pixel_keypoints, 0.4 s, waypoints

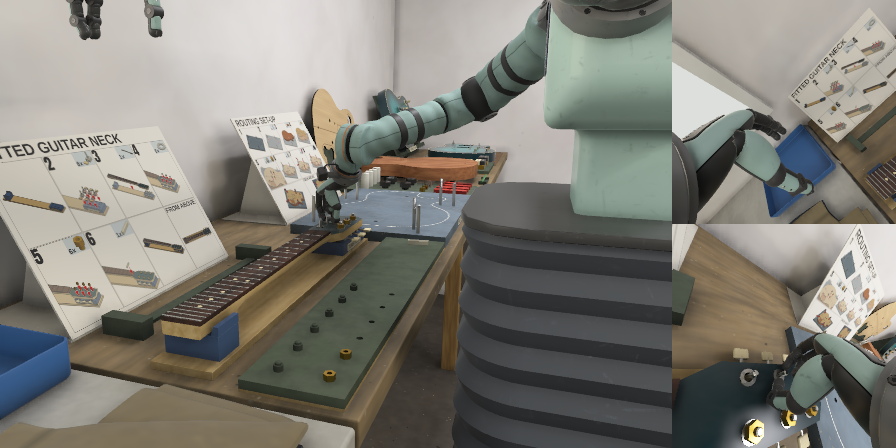R -17 -2 1209, 0 97 24, -48 -21 85, 8, tips 14 25 90, 15 54 92, 5 36 62. L -227 -209 599, 0 97 24, 94 8 -32, 70, tips 12 2 105, 18 -80 105, 3 -81 105. Base. Camera 329, 0 -97 -24

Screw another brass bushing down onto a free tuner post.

R491414500493499502489496497t501502499i501496499m500500499 L276088500t500500500i500500500m500500500 B500500500
